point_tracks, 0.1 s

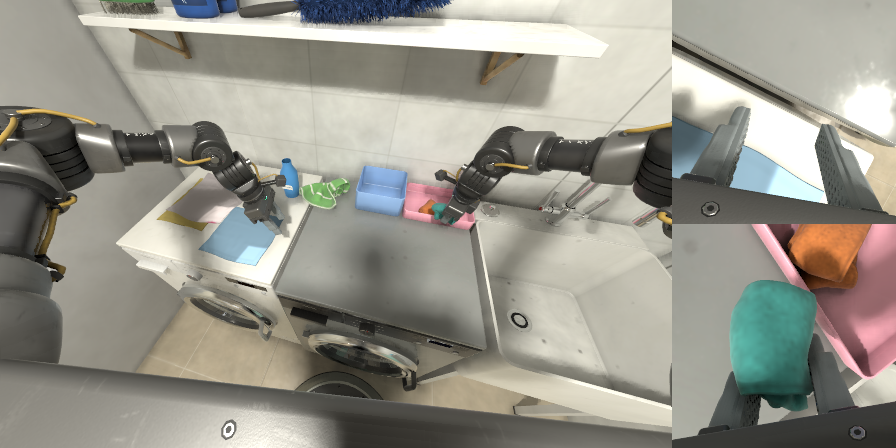R 361 -28 726, 7 42 91, 59 -75 30, 31. L -176 -2 690, 34 61 72, 0 77 -64, 50. Base. Head 5 50. Camera 948, 0 -64 -77
0: (463.2, 194.6, 0.617)
1: (443.0, 220.2, 0.718)
2: (449.9, 208.4, 0.734)
10: (254.5, 195.3, 0.603)
11: (275.8, 231.4, 0.667)
12: (279.7, 214.0, 0.712)
base: (0.000, 0.000, 0.000)
head: (0.089, 0.871)

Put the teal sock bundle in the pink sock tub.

0: (468.1, 190.8, 0.627)
1: (448.1, 215.3, 0.731)
2: (454.5, 204.4, 0.744)
